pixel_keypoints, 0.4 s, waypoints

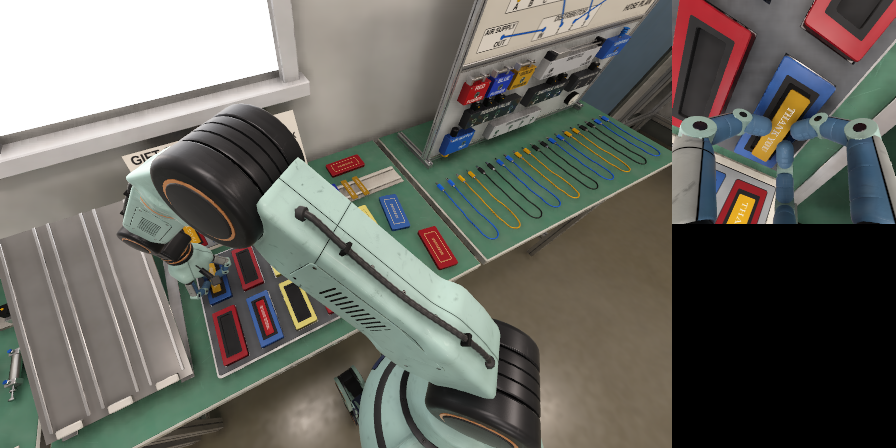R -324 144 704, 5 54 84, -89 41 -20, 19, tips 0 -22 133, 13 9 132, -13 9 132. Base. Head -28 56. Camera 1516, 0 -56 -83

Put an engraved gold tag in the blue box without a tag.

R352553509382578506371586508t500502499i500499500m500499500
